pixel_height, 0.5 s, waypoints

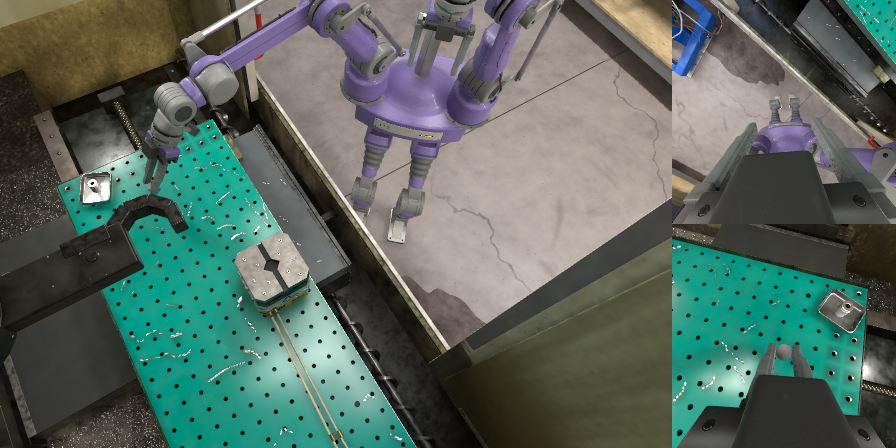R -401 1021 586, -41 84 -36, -67 0 75, 23. L 242 721 717, 0 100 0, -97 0 23, 80. Camera 1096, 5 90 43, 100 -6 0

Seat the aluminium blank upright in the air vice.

R200207135500473500477 L432064375
